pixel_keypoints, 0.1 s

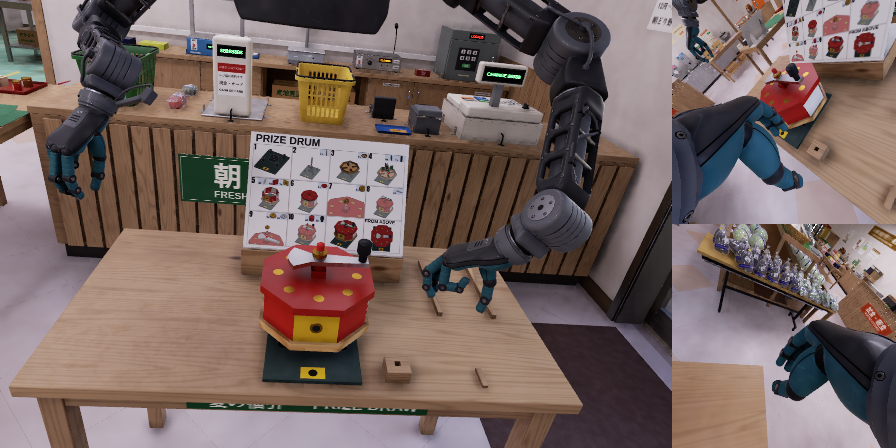R -450 -66 820, -10 88 47, -44 38 -81, 22, tips 15 29 124, 24 66 126, 7 65 125, -10 41 66. L 213 128 806, -11 87 48, 89 30 -35, 70, tips 15 -4 125, 24 -89 126, 6 -90 125, -10 -40 66. Base. Camera 1516, 10 -88 -47

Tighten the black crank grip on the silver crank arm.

R239346500t500500500i500500500m500500500r500499500 L642559506649652515602634495t500499500i500500500m500500500r500500499 B500500500
